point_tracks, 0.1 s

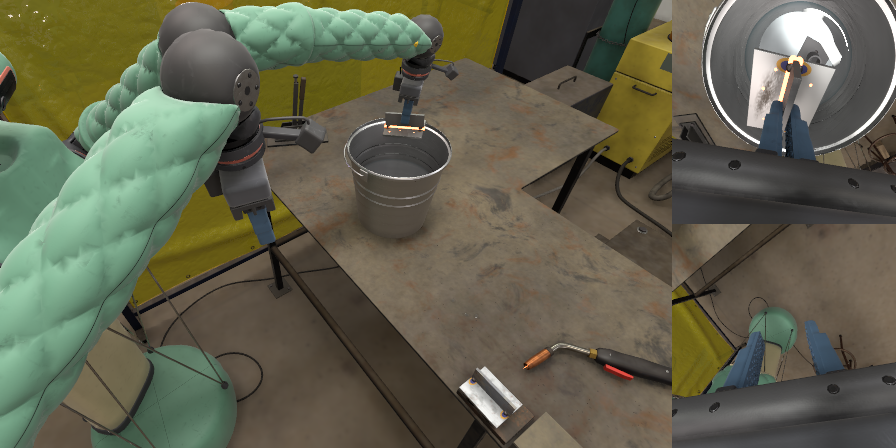R -98 -6 548, 8 61 79, 28 75 -60, 45. L 179 -273 1062, -5 65 76, -28 72 -64, 6. Camera 1824, -2 -70 -72
0: (236.4, 151.1, 0.453)
1: (256.9, 201.2, 0.568)
2: (265.4, 237.4, 0.528)
10: (413.9, 73.3, 0.971)
11: (404.0, 119.3, 1.054)
12: (405.7, 113.8, 1.070)

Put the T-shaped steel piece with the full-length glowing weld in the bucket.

0: (237.5, 151.8, 0.453)
1: (257.7, 201.7, 0.568)
2: (266.2, 237.9, 0.529)
10: (409.6, 70.7, 0.978)
11: (400.2, 116.0, 1.063)
12: (401.5, 111.7, 1.075)
